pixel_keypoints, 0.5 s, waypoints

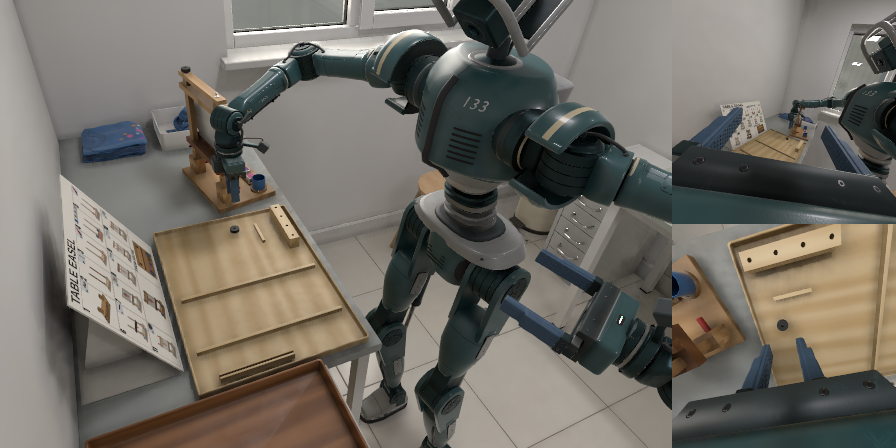R -270 -81 1288, -6 79 61, 43 57 -70, 34. L 253 75 638, -76 -53 38, 63 -44 64, 110. Base. Camera 876, 6 -79 -61

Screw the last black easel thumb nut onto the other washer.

R396451560395495557402514555 L781669500 B500500500
